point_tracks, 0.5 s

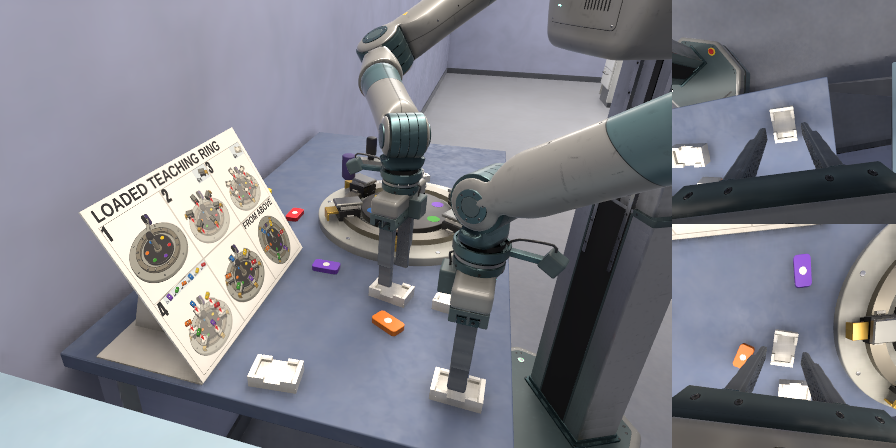R 108 85 893, -1 88 47, 51 -40 76, 64. L 177 198 678, -1 89 46, -34 43 -83, 63. Base. Camera 546, 1 -89 -46
0: (397.4, 211.0, 0.837)
1: (383.2, 279.4, 0.861)
2: (402.1, 258.3, 0.925)
10: (471.9, 293.5, 0.623)
11: (455.9, 383.5, 0.644)
12: (463.2, 343.7, 0.713)
base: (0.000, 0.000, 0.000)

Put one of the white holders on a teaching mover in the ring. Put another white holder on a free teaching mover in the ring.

0: (397.6, 214.2, 0.840)
1: (383.1, 282.4, 0.864)
2: (402.1, 261.4, 0.928)
10: (472.0, 297.7, 0.625)
11: (455.8, 387.4, 0.646)
12: (463.1, 347.5, 0.715)
